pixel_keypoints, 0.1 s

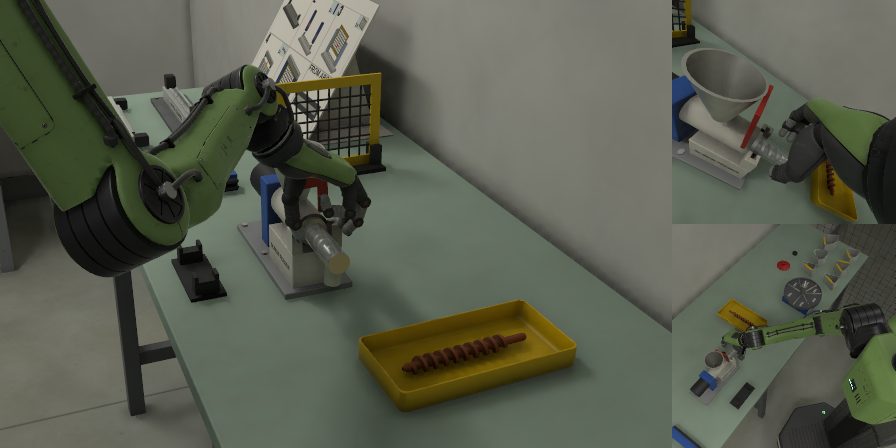R -17 4 1125, 1 87 48, 92 -19 33, 48, tips 15 15 124, 24 78 125, 6 78 125, -10 40 65. Camera 615, 1 -90 -45

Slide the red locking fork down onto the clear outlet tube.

R482346494460483491512467493t500500500i500500500m500500500r500500500
